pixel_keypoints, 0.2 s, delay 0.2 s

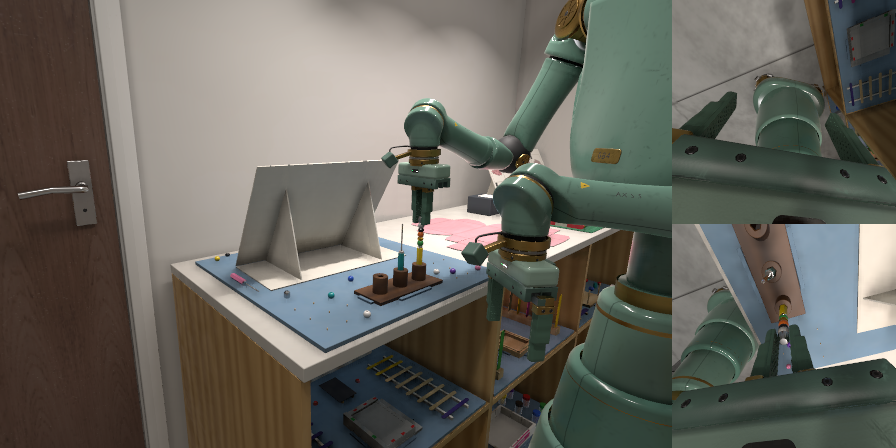R 189 -12 866, 1 97 24, -57 -19 80, 15. L 271 164 598, 0 97 23, -10 -23 97, 110. Base. Camera 1142, 0 -97 -23

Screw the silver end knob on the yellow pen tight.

R586409500589492503579489497 L683546500 B500500500
